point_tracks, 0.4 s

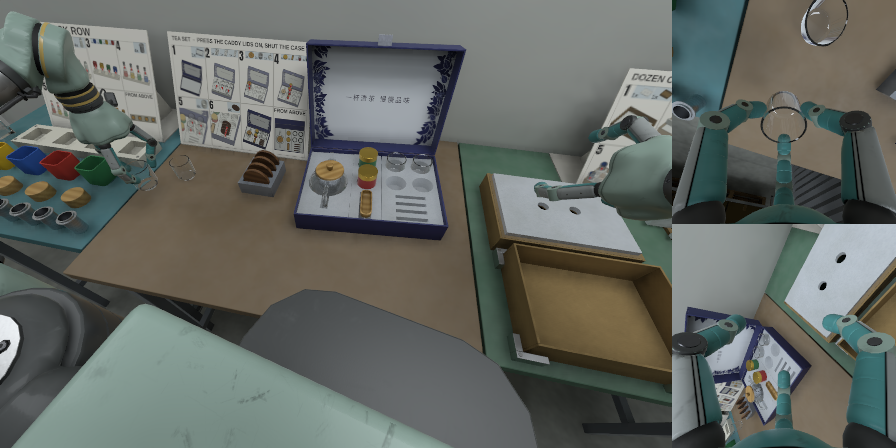R 377 -74 401, 16 -22 96, -16 96 25, 95, tips 0 -56 147, 49 28 147, -48 28 147. L -449 -124 595, 1 60 80, 70 -57 43, 45, tips 0 30 147, 26 -16 146, -27 -15 146. Base. Head 22 52. Camera 522, 0 -61 -79
0: (665.5, 179.3, 0.285)
1: (598.8, 134.7, 0.386)
2: (568.8, 211.0, 0.415)
3: (0.000, -0.056, 0.147)
4: (0.049, 0.028, 0.147)
5: (-0.048, 0.028, 0.147)
10: (97.1, 118.9, 0.499)
11: (150.1, 161.0, 0.609)
12: (120.5, 174.9, 0.581)
13: (0.000, 0.030, 0.147)
14: (0.026, -0.016, 0.146)
15: (-0.027, -0.015, 0.146)
base: (0.000, 0.000, 0.000)
head: (0.380, 0.915)

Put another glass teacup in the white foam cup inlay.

0: (665.6, 179.3, 0.285)
1: (598.9, 134.7, 0.386)
2: (568.8, 211.1, 0.415)
4: (0.048, 0.028, 0.147)
10: (123.8, 103.5, 0.461)
11: (171.8, 153.0, 0.568)
12: (148.2, 164.2, 0.546)
13: (0.000, 0.021, 0.144)
14: (0.016, -0.009, 0.142)
15: (-0.017, -0.009, 0.143)
head: (0.382, 0.914)
